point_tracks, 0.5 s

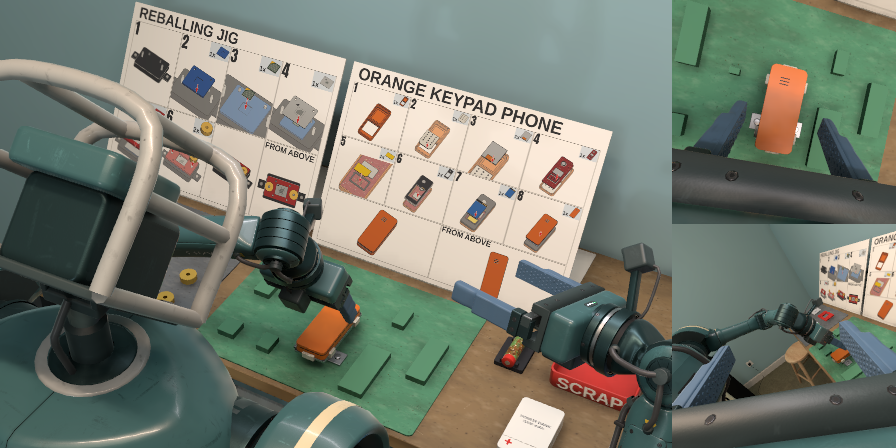R 171 62 1107, -72 -37 59, 67 -15 73, 110. L -18 113 1482, 23 46 86, 87 29 -39, 75. Camera 1105, -1 -78 -63
0: (595.3, 330.6, 1.037)
1: (460.9, 294.0, 1.060)
2: (529.6, 270.4, 1.155)
10: (299.9, 267.5, 1.379)
11: (351.9, 314.1, 1.463)
12: (293.2, 292.6, 1.500)

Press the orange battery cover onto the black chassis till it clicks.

0: (595.2, 330.6, 1.037)
1: (460.8, 294.0, 1.060)
2: (529.5, 270.5, 1.155)
10: (286.9, 254.5, 1.332)
11: (341.2, 303.5, 1.416)
12: (280.9, 281.5, 1.453)
